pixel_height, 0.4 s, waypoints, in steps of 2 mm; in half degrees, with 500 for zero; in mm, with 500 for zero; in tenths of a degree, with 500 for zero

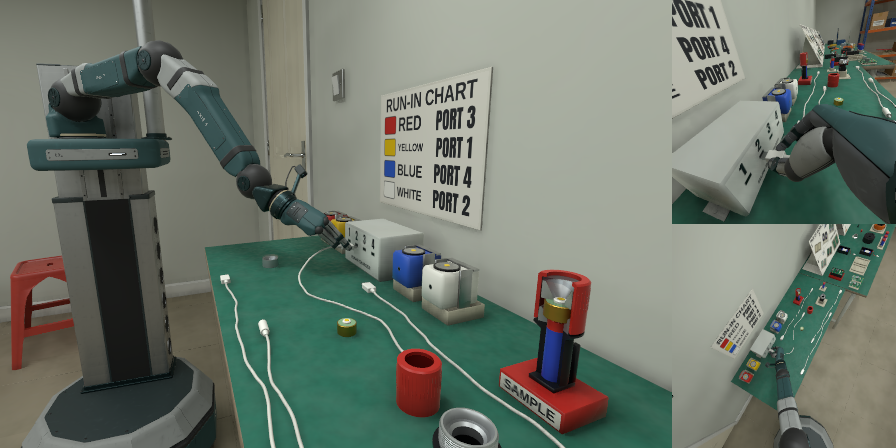R 14 204 757, 69 67 26, 34 2 -94, 5, tips 16 32 124, 16 58 126, 7 45 63. Base. Camera 1060, 0 21 98, 100 1 0

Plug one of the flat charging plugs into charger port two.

R345243428500499500495t501521493i503478491m500501499 B500500500
